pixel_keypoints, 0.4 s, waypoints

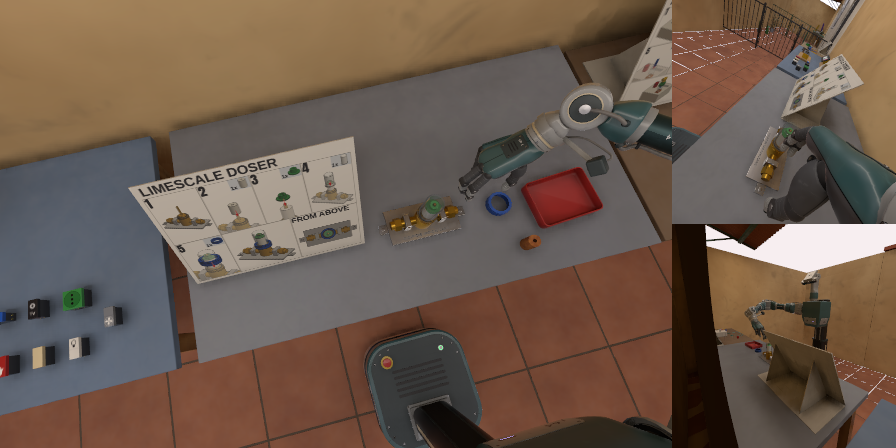R 321 -73 720, 5 45 89, -98 18 -4, 68, tips 15 5 124, 24 88 125, 6 88 125, -10 40 66, -21 39 60. Base. Camera 832, -1 -27 -96

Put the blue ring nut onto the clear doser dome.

R687392637689451595649458598t500497500i500503500m500503500r500500500l500500500 B500500500
